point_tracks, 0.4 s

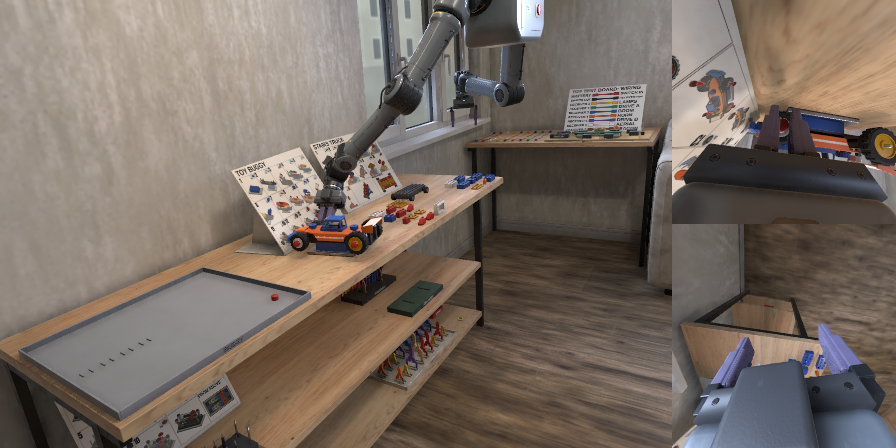R 616 -483 2291, 11 95 29, 95 -2 -30, 94. L -39 5 1558, -21 89 -41, 91 2 -42, 17. Base. Camera 1250, -11 -95 -29
0: (462.5, 96.9, 2.257)
1: (451.1, 123.5, 2.308)
2: (475.6, 121.6, 2.274)
10: (331.0, 192.8, 1.607)
11: (328.1, 224.6, 1.551)
12: (318.1, 224.3, 1.566)
base: (0.000, 0.000, 0.000)

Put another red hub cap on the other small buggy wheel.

10: (330.1, 193.3, 1.600)
11: (325.9, 225.4, 1.546)
12: (318.2, 225.1, 1.557)
